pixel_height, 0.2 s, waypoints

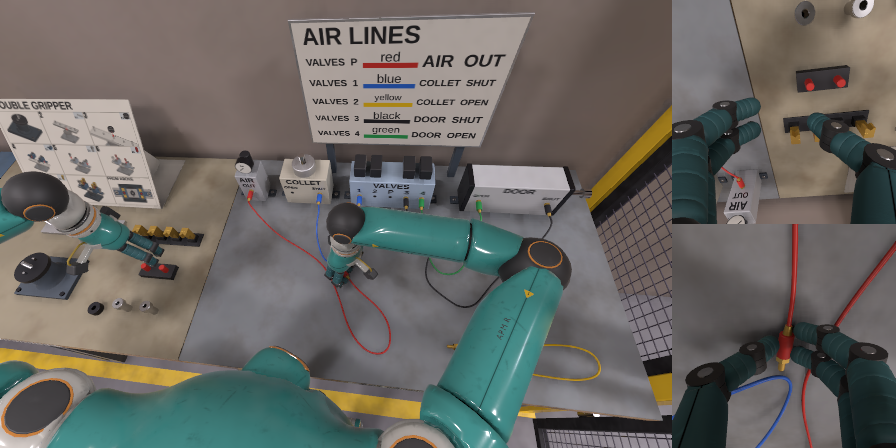R -37 714 309, -7 100 3, -68 -2 -74, 10, tips 0 -13 146, 12 16 147, -12 13 147. L -458 568 301, 2 99 10, -96 -1 29, 40, tips 0 29 145, 12 -28 147, -12 -28 146. Base. Camera 732, -7 85 53, 100 8 0

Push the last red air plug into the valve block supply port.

R345270015501500500495t500499500i500494500m500501500 L141253164500500500499t500500500i500499500m500500500 B500500500
